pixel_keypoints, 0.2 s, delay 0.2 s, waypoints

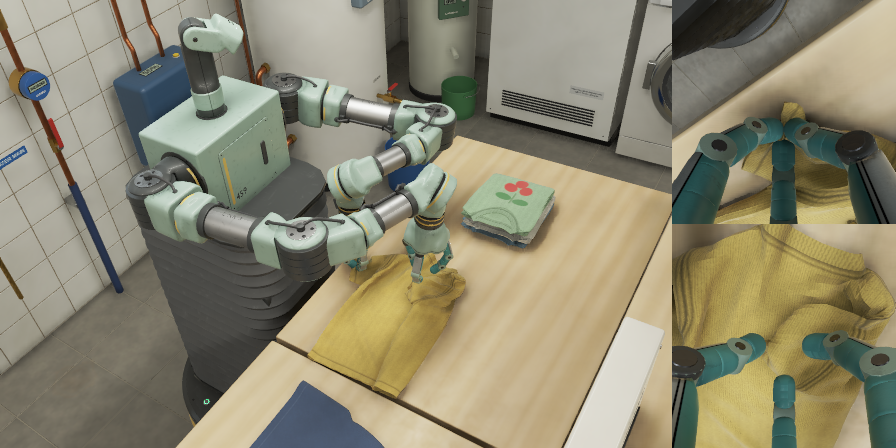R 187 97 1444, 1 70 71, 58 58 -57, 32, tips 0 -24 147, 21 12 146, -20 12 146. L 50 88 1546, 10 75 65, 62 -56 55, 3, tips 0 9 147, 7 -5 148, -9 -6 147. Base. Camera 1900, -9 -75 -65

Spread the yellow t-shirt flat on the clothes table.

R586527517574573514588593517t500500500i500500500m500500500 L516498501523553500519560502t500490495i486509491m512507492 B500500500
